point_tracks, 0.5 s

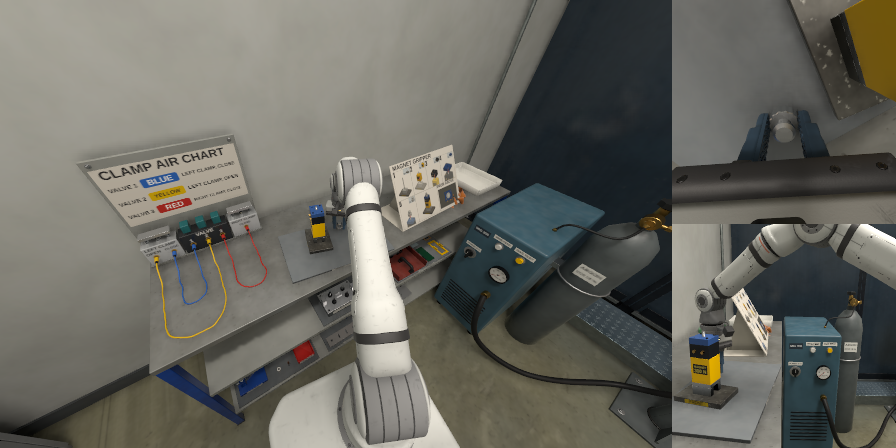R 15 8 1026, 0 75 66, -99 -10 11, 30. Camera 727, 0 -75 -66
0: (338.7, 203.1, 0.947)
1: (344.0, 225.4, 1.023)
2: (332.8, 224.3, 1.028)

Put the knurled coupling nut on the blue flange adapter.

0: (337.6, 187.9, 0.895)
1: (339.7, 211.8, 0.975)
2: (334.9, 212.2, 0.973)
